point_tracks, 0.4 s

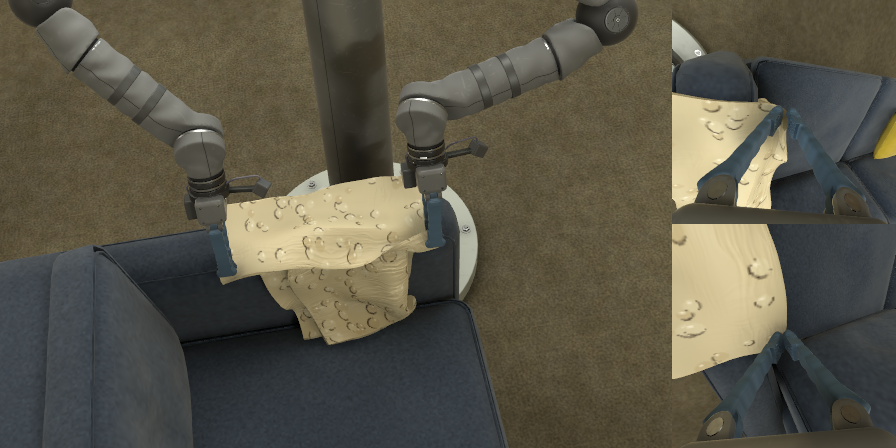R -194 78 1795, 13 85 51, 9 50 -86, 0. L 174 24 1798, 12 85 52, 8 51 -86, 4. Camera 2091, -9 -60 -79
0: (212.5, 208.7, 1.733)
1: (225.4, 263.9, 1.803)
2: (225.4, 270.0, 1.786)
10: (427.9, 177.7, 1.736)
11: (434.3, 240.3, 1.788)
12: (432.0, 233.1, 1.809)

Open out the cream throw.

0: (212.1, 208.5, 1.729)
1: (225.1, 258.2, 1.815)
2: (224.9, 275.7, 1.766)
10: (428.2, 176.1, 1.731)
11: (436.5, 244.0, 1.768)
12: (431.1, 227.3, 1.817)
